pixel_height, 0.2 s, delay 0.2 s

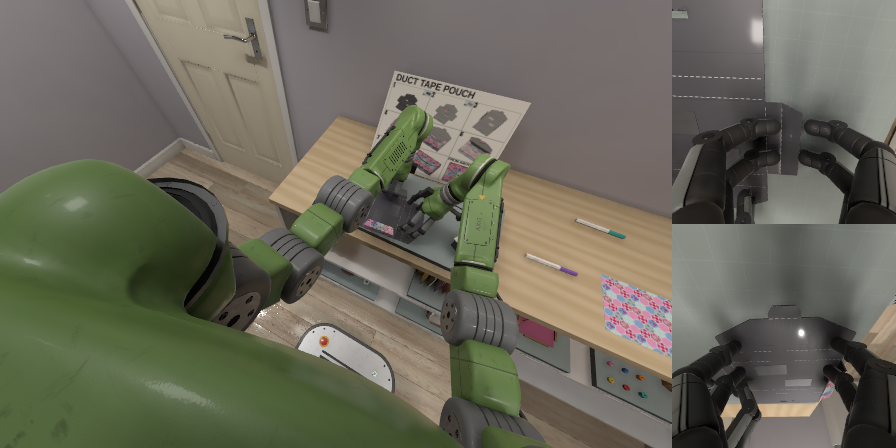R 236 602 396, -36 92 17, -42 0 -91, 99, tips 17 -55 146, 18 60 146, -18 55 147, -18 -55 147. L 198 622 522, -2 100 -4, 41 5 91, 22, tips 19 27 131, 18 -11 131, -18 -11 130, -18 24 131. Base. Camera 647, 0 85 53, 100 0 0

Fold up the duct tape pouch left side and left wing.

R409219033500500500497t501499500i500496501m500500500r500500500 L391189034517501492492t500497499i500506499m500506499r500498499 B500500500
